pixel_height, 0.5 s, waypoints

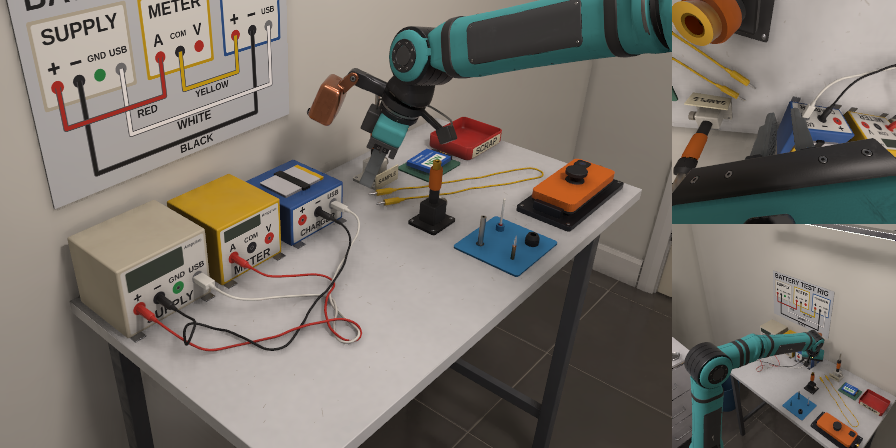R 61 572 1064, -33 94 8, -24 0 -97, 21. Camera 658, 1 53 85, 100 -1 0

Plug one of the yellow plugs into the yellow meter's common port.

R396178051500438501500
